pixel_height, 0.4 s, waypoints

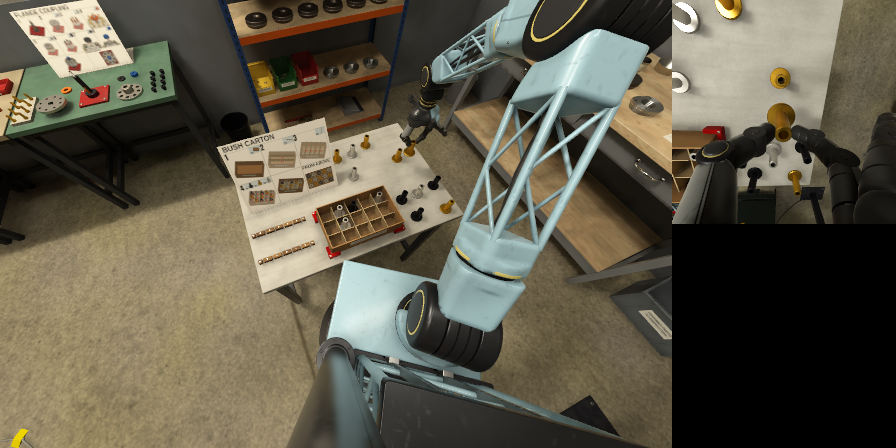R 332 710 725, 5 100 3, 93 -6 37, 18, tips 0 -23 175, 30 120 162, 0 19 177, -30 126 156. Base. Head 13 65. Camera 887, 0 90 43, 100 0 0

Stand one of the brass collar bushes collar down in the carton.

R391161186499500500485t500513495i500500500m500481493r500500500 B500500500
